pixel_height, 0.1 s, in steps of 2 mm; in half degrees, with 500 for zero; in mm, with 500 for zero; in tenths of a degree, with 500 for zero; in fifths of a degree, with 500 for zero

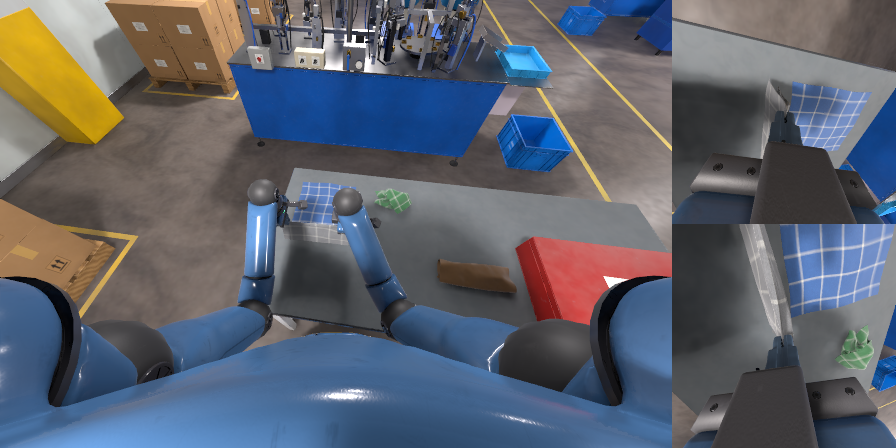R 38 675 406, 4 97 24, 13 -25 96, 2. L -182 675 435, 4 97 24, 13 -25 96, 2. Base. Head 0 58. Camera 1616, 0 85 53, 100 0 0

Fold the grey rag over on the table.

R347222473502500500498 L285215473503500500499 B500500500
